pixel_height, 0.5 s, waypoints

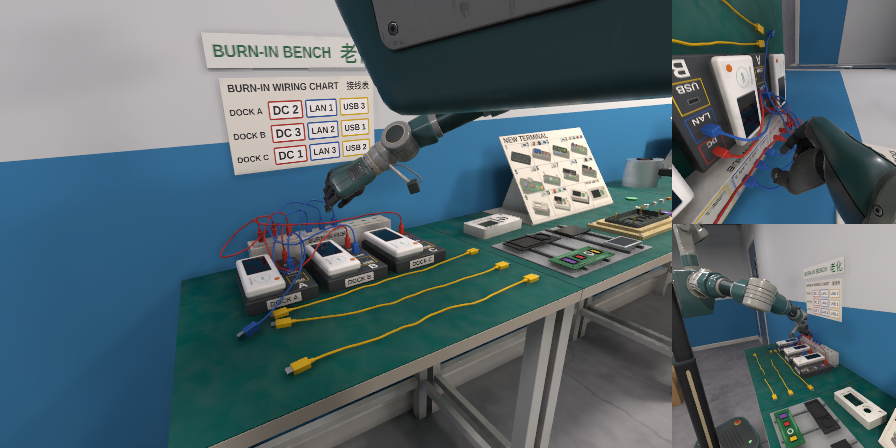R -15 199 763, -41 68 61, -80 6 -60, 12, tips 15 28 125, 15 67 126, 6 43 71, -10 41 63, -21 39 57. Base. Camera 345, -2 31 95, 100 7 0

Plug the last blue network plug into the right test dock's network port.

R296230140475533492499t500500500i500499500m500501504r500499502l500500501 B500500500
